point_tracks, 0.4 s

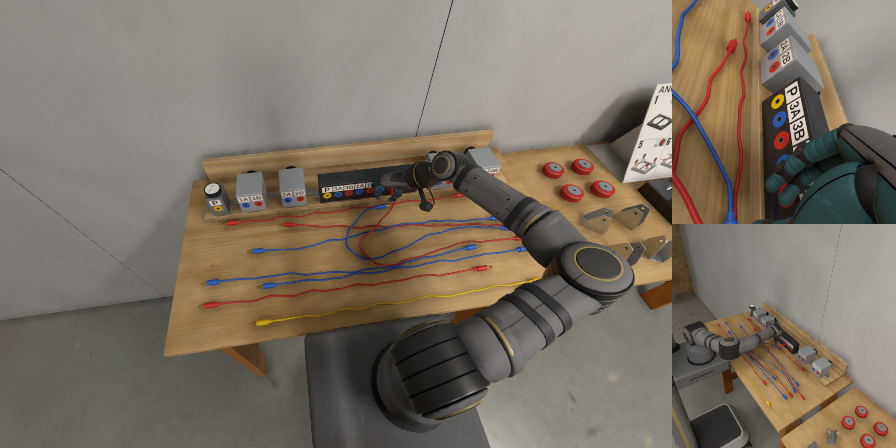R 136 -76 817, -6 43 90, -91 -39 13, 21, tips 13 23 105, 20 56 105, 5 56 105. Base. Head -9 55. Camera 1553, 0 -58 -82
0: (394.2, 170.5, 0.709)
1: (390.7, 198.6, 0.814)
2: (377.1, 193.1, 0.820)
3: (0.013, 0.023, 0.105)
4: (0.020, 0.056, 0.105)
5: (0.005, 0.056, 0.105)
base: (0.000, 0.000, 0.000)
head: (-0.151, 0.958)

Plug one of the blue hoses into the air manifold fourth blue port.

0: (390.5, 176.8, 0.717)
1: (386.1, 203.6, 0.824)
2: (376.4, 193.4, 0.834)
3: (0.012, 0.023, 0.105)
head: (-0.150, 0.958)
